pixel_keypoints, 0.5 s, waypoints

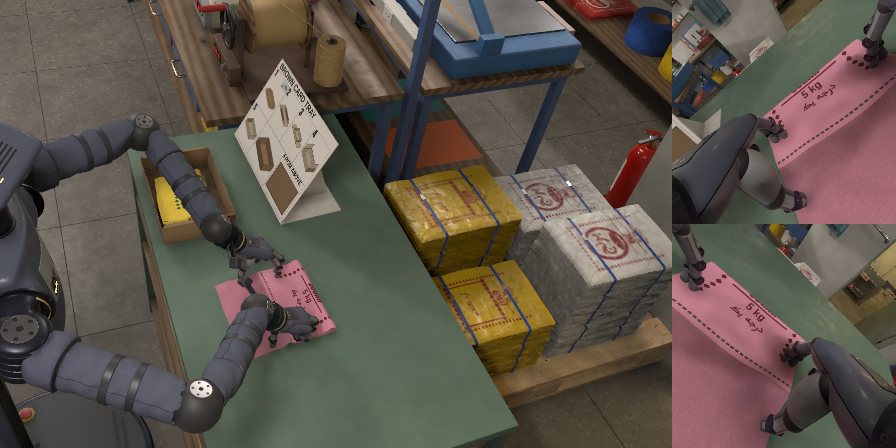R -112 276 1695, -11 67 73, 85 -31 42, 80, tips 15 -1 124, 24 93 125, 6 94 124, -10 40 66, -21 39 60. L -201 136 1816, -8 71 70, -93 20 -31, 79, tips 15 1 124, 24 -92 125, 6 -94 125, -10 -40 66, -21 -39 60. Base. Camera 2270, 11 -69 -72

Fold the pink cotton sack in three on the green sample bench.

R461624505443676507472657503t500508500i500490500m500491501r500500500l500500500 L428530505413581507441571503t500488501i500512500m500509501r500500500l500500500 B500500500
